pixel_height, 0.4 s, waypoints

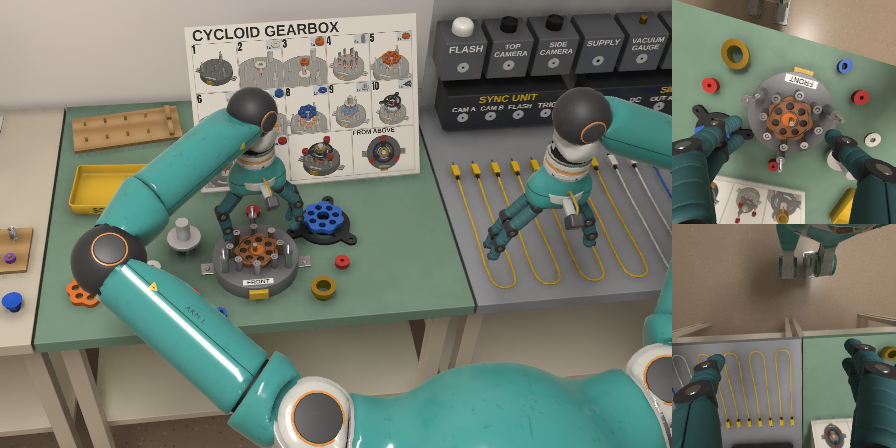R 333 875 816, 0 100 0, -99 0 -13, 126, tips 0 -75 146, 12 74 147, -12 74 147. L -87 977 933, 2 100 1, -94 2 -33, 91, tips 0 54 146, 12 -54 147, -12 -53 147. Base. Camera 1081, 3 72 69, 100 -4 0

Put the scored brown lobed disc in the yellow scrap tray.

R540241205 L263247048501492499501t500500500i500500500m500500500
